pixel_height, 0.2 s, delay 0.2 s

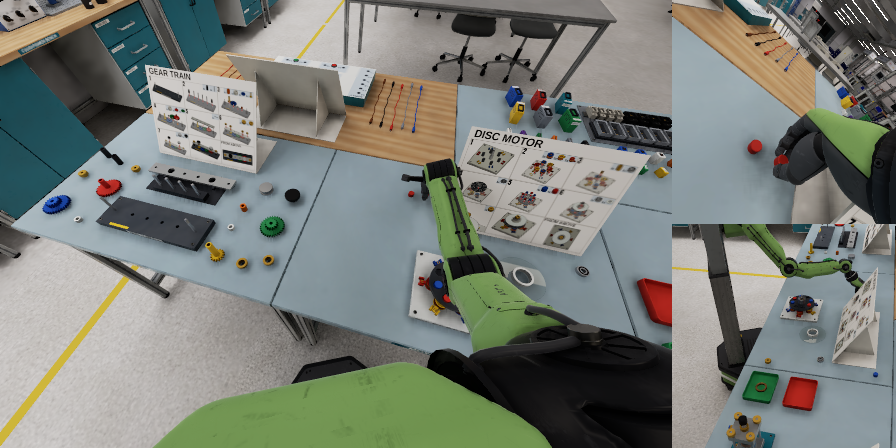R 301 662 564, 10 100 -2, 33 -1 94, 12, tips 15 33 125, 23 60 126, 6 62 126, -10 41 57. Base. Head -10 56. Camera 694, 0 83 56, 100 0 0

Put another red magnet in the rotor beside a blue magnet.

R420203044503500502488t501515495i499493498m500493497r500501499 B500500500
